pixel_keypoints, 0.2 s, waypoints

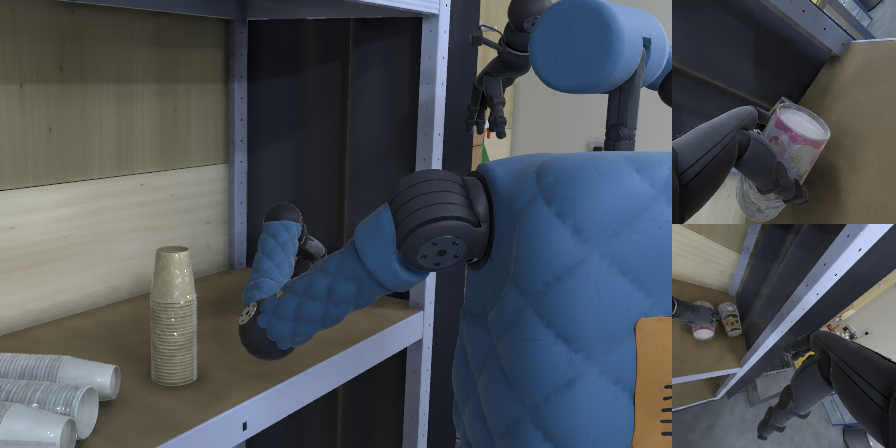R 268 -169 1369, -3 98 19, -20 -19 96, 96, tips 17 -13 122, 29 106 123, 6 107 125, -18 107 121. L -70 119 1580, -23 79 56, -54 38 -75, 80, tips 17 3 124, 28 -90 124, 6 -95 125, -17 -100 121. Camera 481, 3 -98 -19

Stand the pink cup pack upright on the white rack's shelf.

R654254500 L474503490455589492474560486t501471501i499519500m500509500r500504501
